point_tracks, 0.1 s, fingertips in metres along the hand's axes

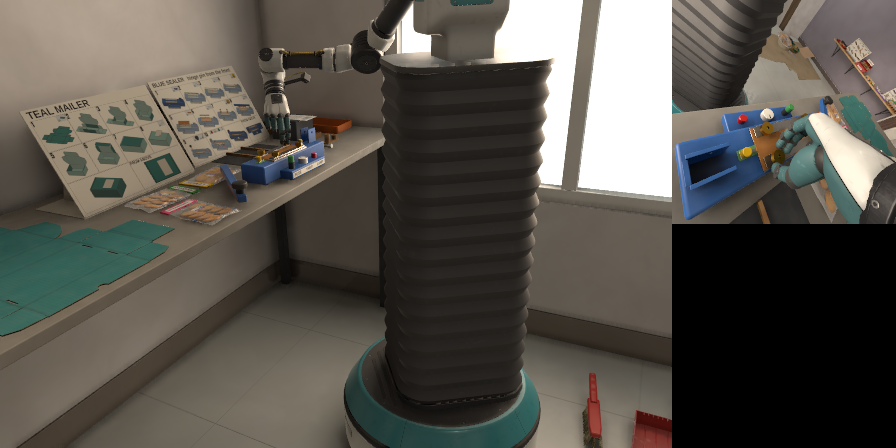R -161 -266 1731, 4 92 38, 16 37 -92, 21, tips 15 29 124, 23 66 125, 6 65 125, -10 40 66, -21 39 59. Base. Camera 1277, -5 -92 -38
0: (280.4, 98.6, 1.686)
1: (282.8, 136.0, 1.750)
2: (283.7, 139.0, 1.712)
3 thumb: (0.015, 0.029, 0.124)
4 index: (0.023, 0.066, 0.125)
5 middle: (0.006, 0.065, 0.125)
6 ring: (-0.010, 0.040, 0.066)
7 little: (-0.021, 0.039, 0.059)
base: (0.000, 0.000, 0.000)

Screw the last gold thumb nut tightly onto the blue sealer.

0: (280.3, 98.4, 1.684)
1: (282.8, 135.8, 1.748)
2: (284.1, 138.6, 1.714)
3 thumb: (0.015, 0.032, 0.123)
4 index: (0.023, 0.064, 0.125)
5 middle: (0.006, 0.063, 0.125)
